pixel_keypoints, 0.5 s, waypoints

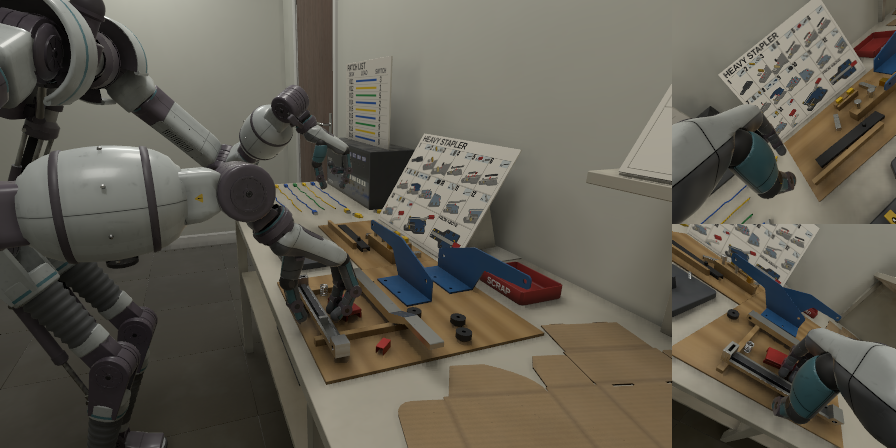R -31 146 720, 0 95 30, 95 -10 31, 36, tips 21 30 153, 30 86 155, 6 86 154. L -9 -121 1232, 0 95 30, -99 4 -14, 18, tips 21 -31 153, 23 -85 155, 8 -55 93. Camera 385, 0 -96 -30

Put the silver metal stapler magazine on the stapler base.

R480529501467631503494624499t500505500i500495500m500496500 L496375500489437499504437500t500500500i500501500m500500500
